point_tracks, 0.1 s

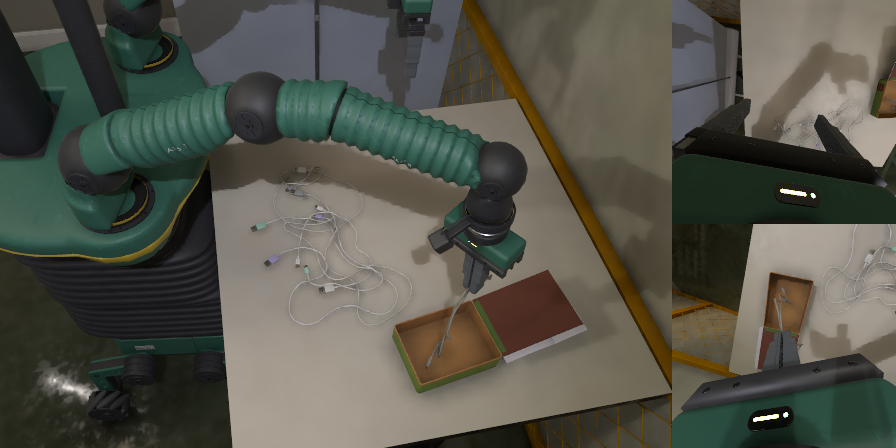R 219 93 932, 8 61 79, -68 -55 48, 2. L 132 -330 1115, -2 59 81, 6 81 -58, 110. Base. Camera 1809, 2 -59 -81
0: (482.0, 236.9, 0.838)
1: (478.2, 285.4, 0.927)
2: (467.2, 277.1, 0.938)
10: (412.5, -7.5, 1.018)
11: (409.0, 72.0, 1.077)
12: (400.4, 28.5, 1.153)
base: (0.000, 0.000, 0.000)

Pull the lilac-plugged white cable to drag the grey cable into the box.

0: (480.7, 229.9, 0.822)
1: (472.7, 280.4, 0.912)
2: (466.1, 270.5, 0.923)
10: (412.6, -7.4, 1.018)
11: (409.1, 72.1, 1.077)
12: (400.5, 28.7, 1.153)
